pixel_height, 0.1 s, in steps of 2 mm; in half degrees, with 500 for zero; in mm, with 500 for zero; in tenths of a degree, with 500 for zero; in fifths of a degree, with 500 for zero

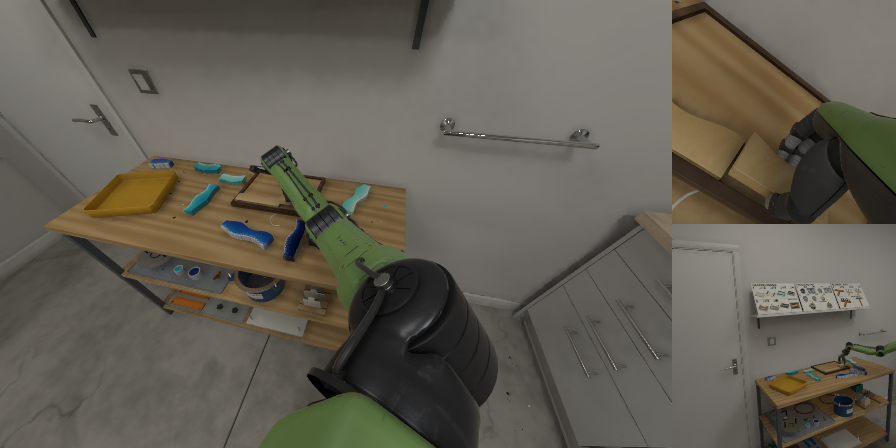R -167 548 665, -1 99 -14, 22 14 97, 33, tips 15 23 124, 23 70 125, 6 71 125, -10 43 55. Base. Head -57 46. Camera 1445, 0 72 70, 100 0 0

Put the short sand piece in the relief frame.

R291199446500500500485t503529490i498484496m499485495r500500500 B500500500
